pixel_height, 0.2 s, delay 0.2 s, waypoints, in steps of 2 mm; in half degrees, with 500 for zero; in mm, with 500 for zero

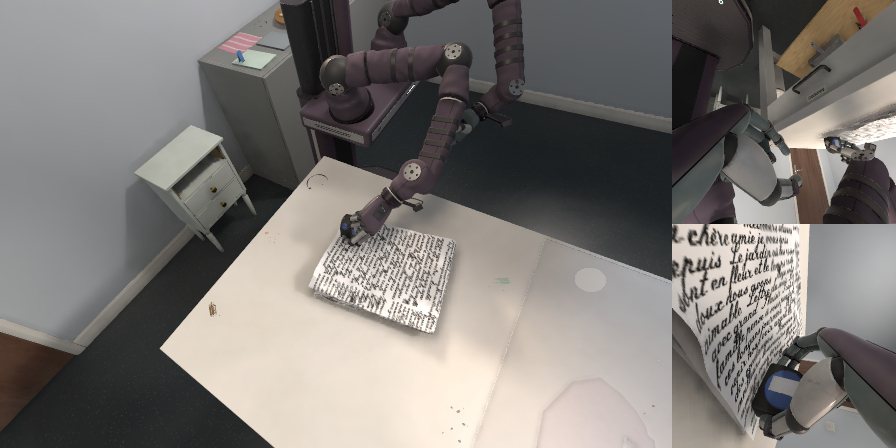R -61 815 553, -70 66 27, -36 -1 -93, 67, tips 15 0 140, 23 82 140, 6 82 140, -10 37 58, -23 35 52. L 242 741 809, -76 -24 -61, 40 -90 -15, 16, tips 15 -19 139, 15 -65 141, 6 -35 80, -9 -32 70, -22 -32 62. Camera 1754, -11 81 57, 99 13 0

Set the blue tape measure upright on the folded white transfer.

R351229467500500501485t500516500i499491499m500493499r500500500l500500500 L441140507500500500501t500500500i500500500m500500500r500499500l500499500
